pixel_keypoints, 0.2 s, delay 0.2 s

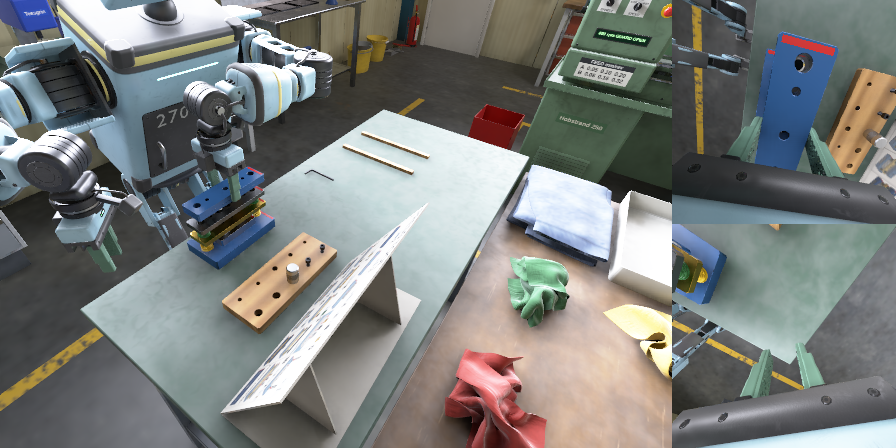R -419 63 664, -4 75 67, 18 66 -73, 32. L -257 -79 831, -4 74 67, 82 41 -41, 56. Base. Camera 660, 4 -74 -67

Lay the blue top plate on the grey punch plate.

R248474500 L380382504399458506379442501 B500500500
